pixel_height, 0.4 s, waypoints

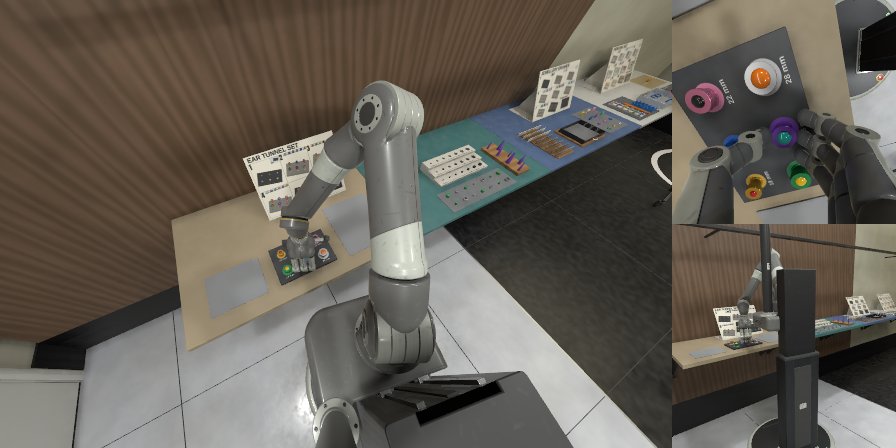R -125 828 406, 0 100 0, 9 0 -100, 32, tips 0 -28 176, 30 26 178, 0 26 178, -30 26 178. Base. Camera 871, 0 82 57, 100 0 0

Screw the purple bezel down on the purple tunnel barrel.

R304258043500579500481t500516494i500493498m500491497r500493498
